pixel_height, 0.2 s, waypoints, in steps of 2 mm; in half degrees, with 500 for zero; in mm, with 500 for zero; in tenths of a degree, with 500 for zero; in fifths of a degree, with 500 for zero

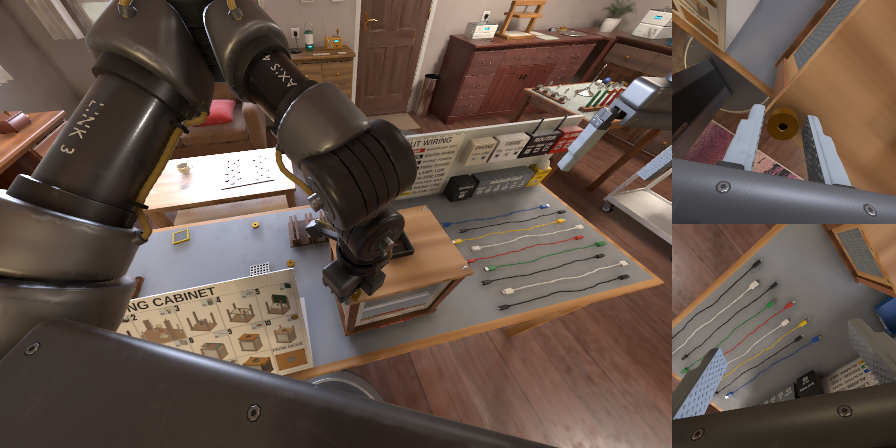R 449 223 309, 0 100 0, -98 0 21, 110. L 35 417 180, 0 100 0, 76 0 65, 35. Base. Head 12 50. Camera 1455, 0 77 64, 100 0 0

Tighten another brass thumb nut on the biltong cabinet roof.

R608166616 L353290519500542500478 B500500500
